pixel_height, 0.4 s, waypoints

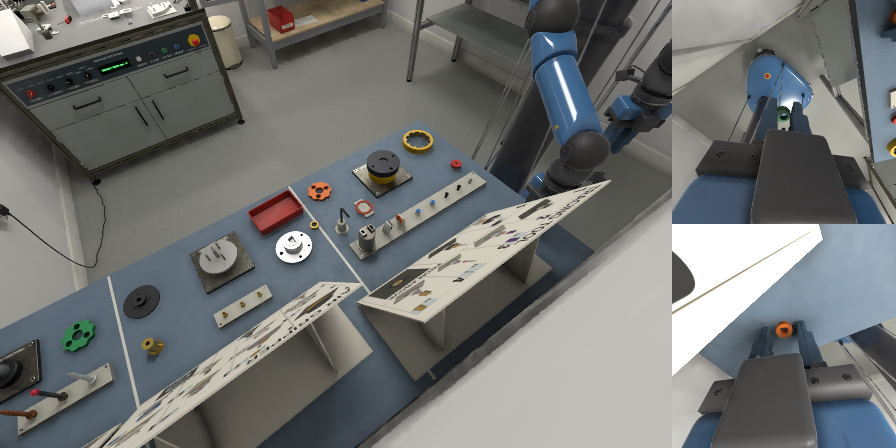R 460 666 460, 0 100 0, -26 0 97, 37. L 633 549 585, 0 100 0, -100 0 10, 21. Base. Camera 680, -4 82 57, 100 5 0

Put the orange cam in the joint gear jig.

R530218012500500500495 L608145131500500500479 B500500500
